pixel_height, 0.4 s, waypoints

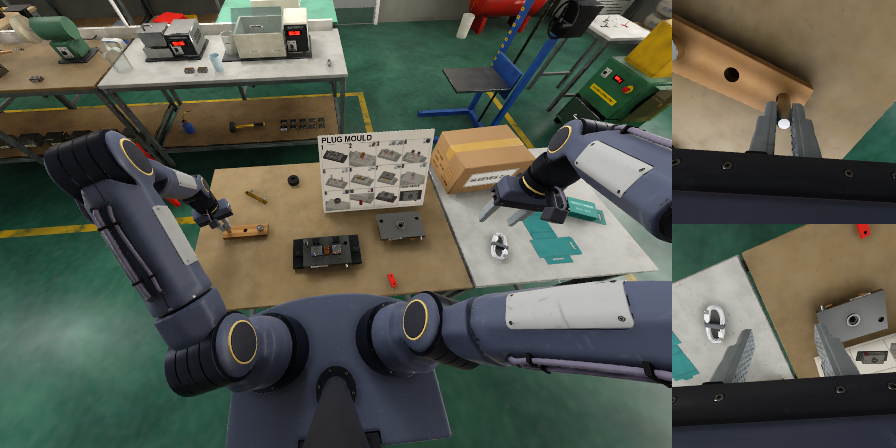R 397 468 288, 0 100 0, -98 0 18, 58. L -414 729 412, 0 100 0, -89 0 -46, 13. Base. Camera 786, 0 86 50, 100 0 0

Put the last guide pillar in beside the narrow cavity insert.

R497217318 L216212150500504500495
